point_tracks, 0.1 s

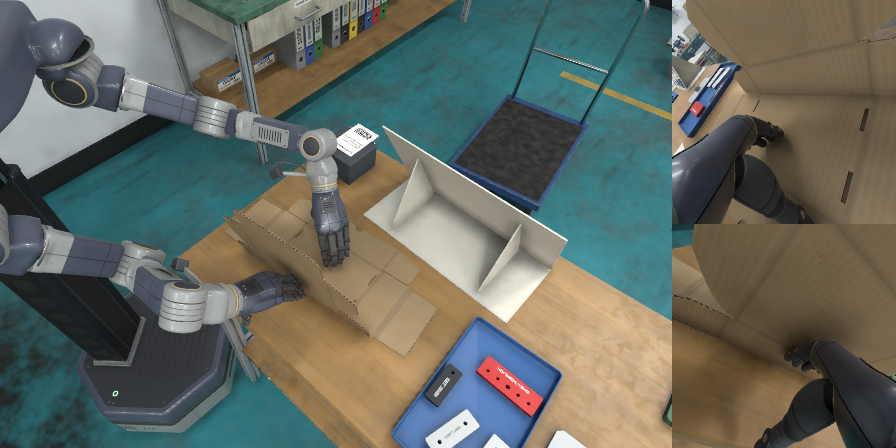R -138 162 889, 13 52 84, 76 -60 25, 96, tips 15 -12 123, 21 106 124, 4 106 126, -13 107 122, -28 104 102. L -29 44 1034, 1 63 78, -20 -76 61, 96, tips 15 13 123, 21 -106 124, 3 -110 125, -13 -107 122, -28 -104 102. Base. Camera 1708, 0 -61 -79
0: (251.5, 277.1, 0.788)
1: (245.6, 319.7, 0.875)
2: (290.6, 283.7, 0.904)
3: (0.015, -0.012, 0.123)
4: (0.021, 0.106, 0.124)
5: (0.004, 0.106, 0.126)
6: (-0.013, 0.107, 0.122)
7: (-0.028, 0.104, 0.102)
10: (321.5, 208.7, 0.941)
11: (318.6, 222.8, 1.070)
12: (327.7, 260.9, 0.999)
13: (0.015, 0.013, 0.123)
14: (0.021, -0.106, 0.124)
15: (0.003, -0.110, 0.125)
16: (-0.013, -0.107, 0.122)
17: (-0.028, -0.104, 0.102)
base: (0.000, 0.000, 0.000)

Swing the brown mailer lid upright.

0: (260.5, 267.7, 0.797)
1: (250.4, 312.6, 0.878)
2: (295.4, 278.1, 0.914)
5: (0.004, 0.109, 0.125)
10: (321.4, 209.8, 0.943)
11: (318.4, 223.3, 1.072)
12: (327.3, 261.6, 1.002)
13: (0.015, 0.012, 0.123)
15: (0.005, -0.106, 0.126)
